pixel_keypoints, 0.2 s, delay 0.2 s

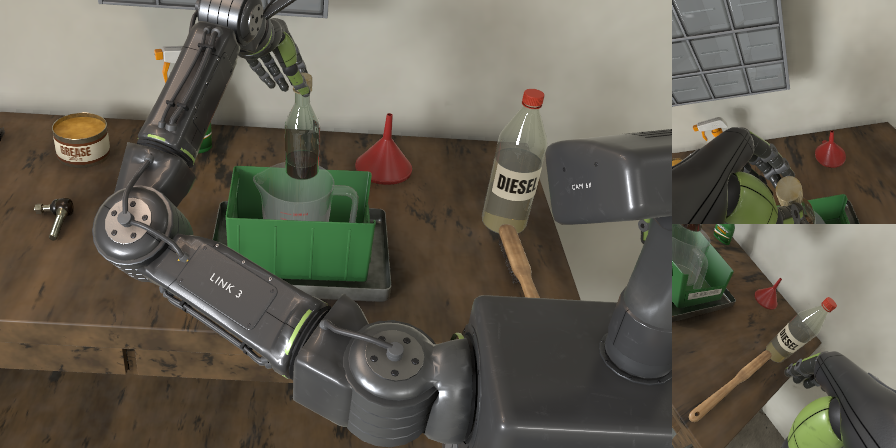R 400 -18 1105, -6 79 61, -33 -59 74, 96, tips 15 -12 123, 21 106 124, 4 106 125, -13 107 122, -28 104 102. L -52 -213 1164, 42 61 67, 19 66 -73, 22, tips 15 -25 125, 21 -63 126, 4 -61 125, -13 -55 122, -27 -58 109. Camera 876, 6 -79 -61

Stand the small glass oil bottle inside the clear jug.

R808370500t500500500 L427250535464348537462333528t501485496i499510497m500504498r500500500l500499500
